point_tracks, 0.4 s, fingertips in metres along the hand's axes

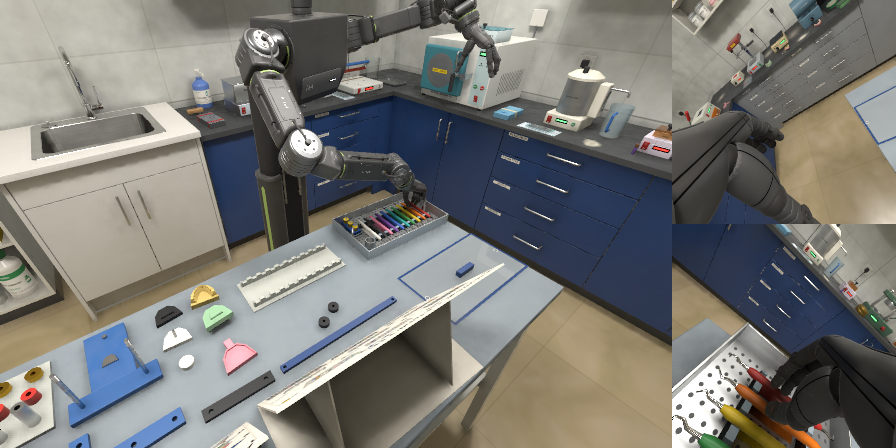R 257 -72 1113, 7 77 63, 83 -39 39, 13, tips 12 26 105, 20 52 106, 5 53 106, -8 34 55, -18 33 50. L 395 -437 933, 0 80 60, -80 -36 48, 81, tips 13 10 103, 18 -89 104, 3 -90 105, -11 -90 102, -24 -88 86. Base. Camera 647, 0 -80 -60
0: (413.2, 171.1, 1.038)
1: (406.6, 203.6, 1.107)
2: (413.9, 200.0, 1.120)
3 thumb: (0.012, 0.026, 0.105)
4 index: (0.020, 0.052, 0.106)
5 middle: (0.005, 0.053, 0.106)
6 ring: (-0.008, 0.034, 0.055)
7 little: (-0.018, 0.033, 0.050)
10: (484.8, 21.2, 0.861)
11: (456.1, 68.0, 0.957)
12: (491.4, 72.7, 0.909)
13 thumb: (0.013, 0.010, 0.103)
14 index: (0.018, -0.089, 0.104)
15 middle: (0.003, -0.090, 0.105)
16 ring: (-0.011, -0.090, 0.102)
17 little: (-0.024, -0.088, 0.086)
base: (0.000, 0.000, 0.000)

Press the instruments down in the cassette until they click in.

0: (409.5, 176.0, 1.022)
1: (399.5, 209.7, 1.083)
2: (407.0, 207.1, 1.099)
3 thumb: (0.012, 0.025, 0.105)
6 ring: (-0.008, 0.034, 0.056)
7 little: (-0.018, 0.033, 0.049)
10: (484.2, 20.7, 0.861)
11: (455.6, 67.7, 0.957)
12: (490.9, 72.3, 0.909)
